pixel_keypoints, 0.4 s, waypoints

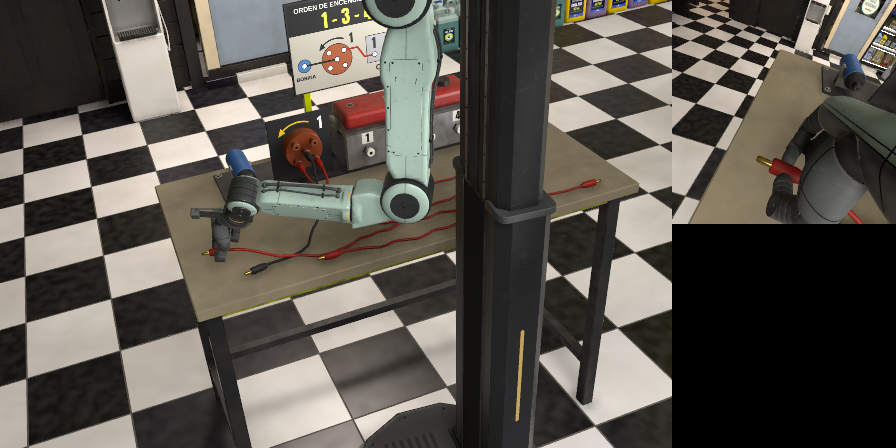R -280 74 1778, -20 86 48, -21 -51 83, 4, tips 22 40 128, 24 71 130, 8 54 75, -13 51 67. Base. Camera 1074, -9 -83 -55

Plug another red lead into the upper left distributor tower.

R407450519400516521401511518t501509496i502492496m500500500r500500500 B500500500
